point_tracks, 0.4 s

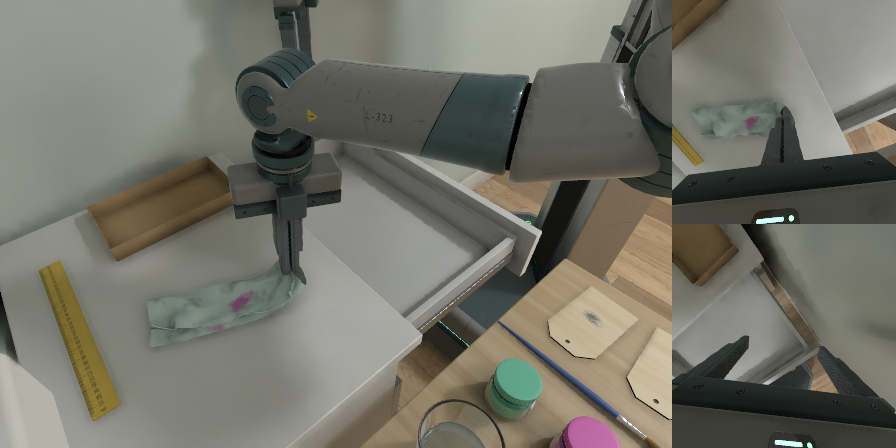R -72 -317 849, 4 72 69, 11 -69 71, 128. L -67 56 594, -4 73 68, 95 -17 25, 2. Camera 1268, -4 -72 -69
0: (293.3, 5.7, 0.766)
1: (293.5, 85.3, 0.797)
2: (305.5, 54.4, 0.902)
10: (285.0, 197.2, 0.512)
11: (295.7, 260.4, 0.596)
12: (280.5, 263.4, 0.591)

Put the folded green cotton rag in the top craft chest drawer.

0: (293.3, 5.8, 0.766)
1: (293.4, 85.4, 0.797)
2: (305.4, 54.5, 0.902)
10: (301.2, 130.8, 0.472)
11: (315.9, 205.9, 0.559)
12: (302.5, 210.9, 0.553)
